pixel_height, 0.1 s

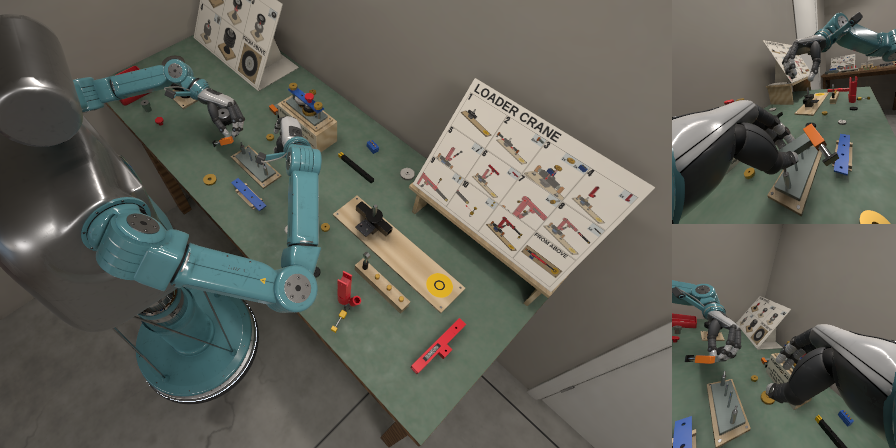R -153 835 775, -42 82 39, 14 -37 92, 34, tips 15 22 124, 24 72 125, 7 71 125. L -313 923 888, 24 77 -59, -96 29 0, 11, tips 15 -35 124, 24 -60 125, 6 -60 125. Base. Camera 1043, 0 85 52, 100 0 0

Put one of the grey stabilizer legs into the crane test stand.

R271140207513487500499t500500500i501500500m500500500 L238134130494516491489t502489496i499505498m500504498 B500500500
